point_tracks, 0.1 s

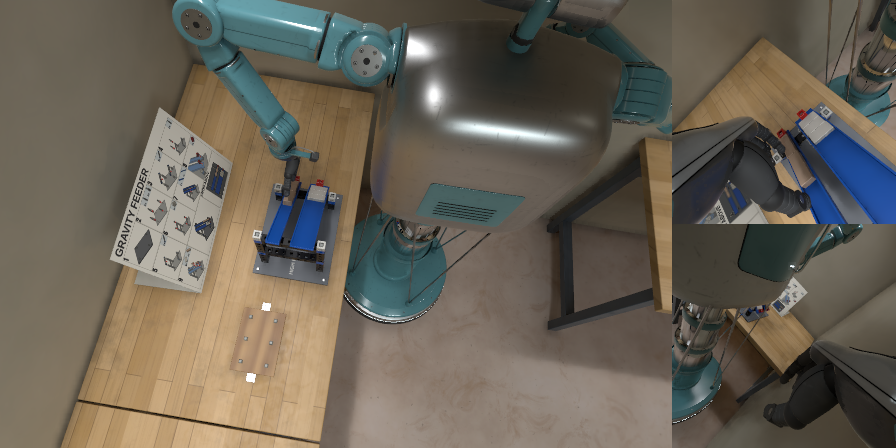R 458 -389 1212, -5 36 93, -100 -2 -4, 21, tips 15 22 125, 15 73 125, 6 43 74. L -122 -106 1201, -12 81 57, -12 56 -82, 44, tips 15 -6 125, 15 -87 125, 6 -44 74. Base. Camera 1282, 5 -36 -93
0: (525.0, 46.0, 1.100)
1: (512.8, 78.5, 1.213)
2: (497.7, 78.0, 1.211)
3: (0.015, 0.022, 0.125)
4: (0.015, 0.073, 0.125)
5: (0.006, 0.043, 0.074)
10: (292.3, 141.8, 1.133)
11: (286.6, 189.0, 1.174)
12: (291.5, 177.4, 1.227)
13: (0.015, -0.006, 0.125)
14: (0.015, -0.087, 0.125)
15: (0.006, -0.044, 0.074)
base: (0.000, 0.000, 0.000)

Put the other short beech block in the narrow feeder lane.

0: (525.1, 45.8, 1.100)
1: (513.0, 78.4, 1.213)
2: (497.7, 77.8, 1.211)
3: (0.016, 0.022, 0.125)
10: (292.8, 135.7, 1.137)
11: (286.8, 183.4, 1.176)
12: (292.1, 171.1, 1.234)
13: (0.015, -0.002, 0.125)
14: (0.015, -0.091, 0.125)
